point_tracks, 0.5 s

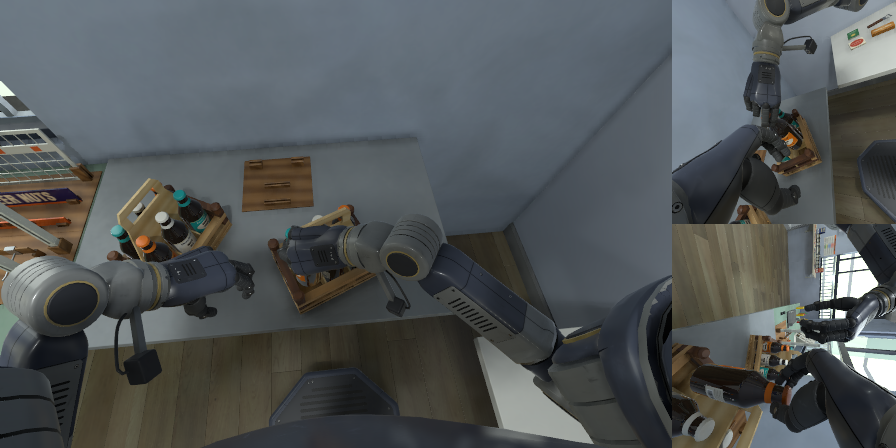R -58 38 605, -27 -22 94, -92 34 -19, 19, tips 16 28 124, 24 64 126, 6 61 125, -10 43 56, -22 42 51. L -176 123 531, 0 50 87, -79 53 -31, 42, tips 15 -18 124, 24 -75 125, 6 -75 125, -10 -41 66, -21 -40 60. Base. Head -6 60. Camera 855, 0 -50 -87
0: (318.0, 265.6, 0.492)
1: (313.2, 239.9, 0.609)
2: (293.1, 247.4, 0.601)
3: (0.016, 0.028, 0.124)
4: (0.024, 0.064, 0.126)
5: (0.006, 0.061, 0.125)
6: (-0.010, 0.043, 0.056)
7: (-0.022, 0.042, 0.051)
10: (200.0, 271.2, 0.428)
11: (208.9, 310.7, 0.522)
12: (243.2, 287.7, 0.541)
13: (0.015, -0.018, 0.124)
14: (0.024, -0.075, 0.125)
15: (0.006, -0.075, 0.125)
16: (-0.010, -0.041, 0.066)
17: (-0.021, -0.040, 0.060)
base: (0.000, 0.000, 0.000)
head: (-0.100, 1.050)

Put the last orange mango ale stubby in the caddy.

0: (314.4, 262.3, 0.495)
1: (306.5, 238.6, 0.609)
2: (294.0, 243.3, 0.605)
3: (0.019, 0.052, 0.116)
4: (0.021, 0.046, 0.120)
5: (0.005, 0.052, 0.121)
6: (-0.011, 0.043, 0.056)
10: (200.0, 271.4, 0.427)
11: (208.8, 310.9, 0.522)
12: (243.2, 287.8, 0.541)
13: (0.016, -0.018, 0.124)
14: (0.024, -0.076, 0.126)
16: (-0.010, -0.041, 0.065)
head: (-0.102, 1.049)
